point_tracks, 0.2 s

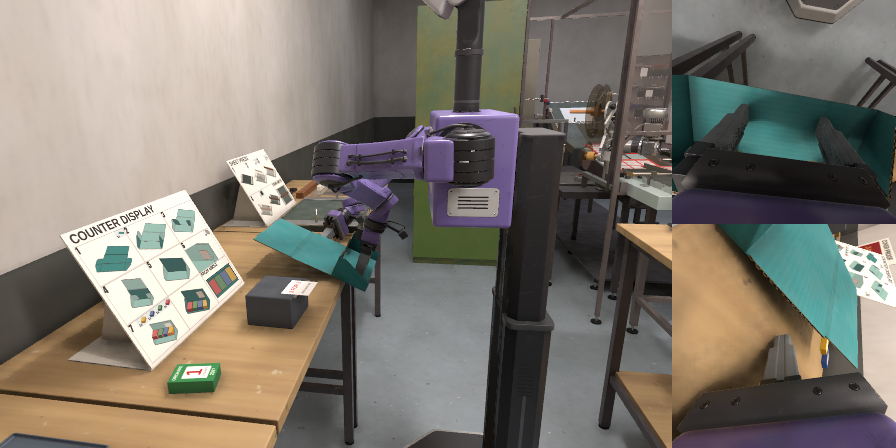R -52 64 1547, -56 62 -54, -30 -77 -57, 0. L 79 126 1372, -26 91 31, -21 27 -94, 94. Base. Camera 1374, -3 -96 -27
0: (339.2, 219.9, 1.612)
1: (320.7, 243.9, 1.552)
2: (318.8, 239.6, 1.541)
10: (372.5, 228.6, 1.334)
11: (358.1, 271.5, 1.318)
12: (363.8, 258.3, 1.425)
base: (0.000, 0.000, 0.000)

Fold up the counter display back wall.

0: (339.1, 220.3, 1.608)
1: (320.5, 244.4, 1.548)
2: (318.5, 240.0, 1.537)
10: (372.4, 228.8, 1.334)
11: (358.1, 271.7, 1.319)
12: (363.8, 258.4, 1.426)
